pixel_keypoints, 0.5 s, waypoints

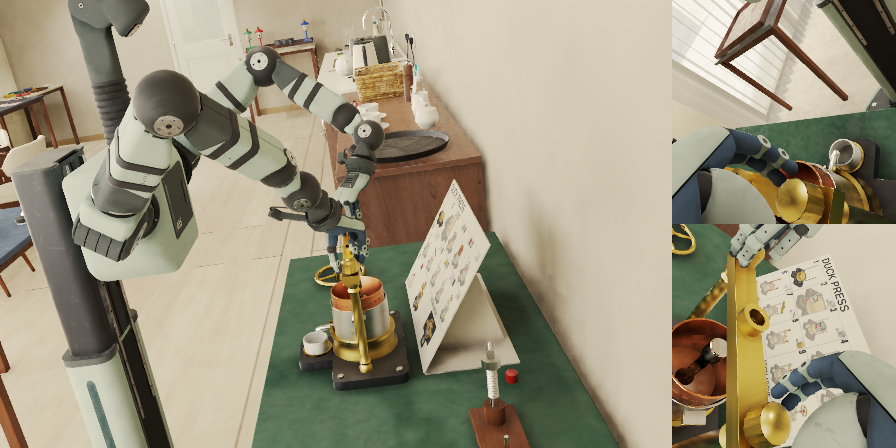R 24 73 1237, 15 93 34, 68 -35 64, 43, tips 13 11 104, 20 67 105, 5 67 105, -9 35 51. L 28 4 1424, 15 92 35, 62 -36 69, 42, tips 12 -12 104, 20 -66 106, 5 -68 105, -8 -35 51. Base. Camera 759, -15 -93 -34

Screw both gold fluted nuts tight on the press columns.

R502467500515564495509547505t500500500i500500500m500500500r500499503 L504424500506496507517508493t500500500i500499500m500500500r500501504 B500500500
